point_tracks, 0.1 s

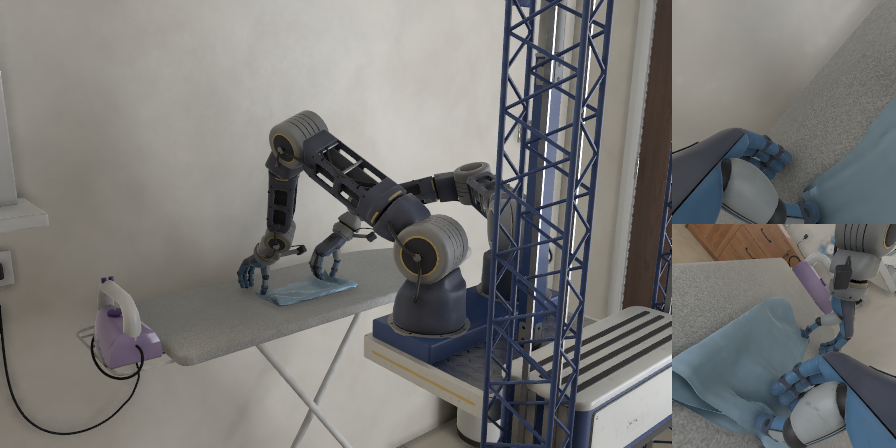R -27 143 1815, -7 96 26, -85 8 -52, 21, tips 13 23 104, 18 56 105, 4 57 105, -11 57 103. L -214 170 1740, -7 94 32, 68 28 -68, 46, tips 13 -10 104, 17 -69 106, 3 -69 105, -10 -69 102. Camera 1498, 0 -97 -25
0: (328.3, 232.8, 1.783)
1: (331.7, 272.8, 1.826)
2: (319.0, 274.6, 1.805)
3: (0.013, 0.023, 0.104)
4: (0.018, 0.056, 0.105)
5: (0.004, 0.057, 0.105)
6: (-0.011, 0.057, 0.103)
10: (256.8, 244.4, 1.701)
11: (262.9, 290.3, 1.717)
12: (248.4, 281.8, 1.762)
13: (0.013, -0.010, 0.104)
14: (0.017, -0.069, 0.106)
15: (0.003, -0.069, 0.105)
16: (-0.010, -0.069, 0.102)

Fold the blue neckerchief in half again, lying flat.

0: (328.5, 229.3, 1.781)
1: (332.6, 269.3, 1.825)
2: (318.6, 271.2, 1.801)
3: (0.013, 0.020, 0.104)
4: (0.018, 0.059, 0.105)
5: (0.004, 0.059, 0.105)
6: (-0.011, 0.059, 0.103)
10: (257.0, 245.2, 1.701)
11: (263.4, 291.2, 1.716)
12: (248.3, 282.4, 1.763)
13: (0.013, -0.008, 0.104)
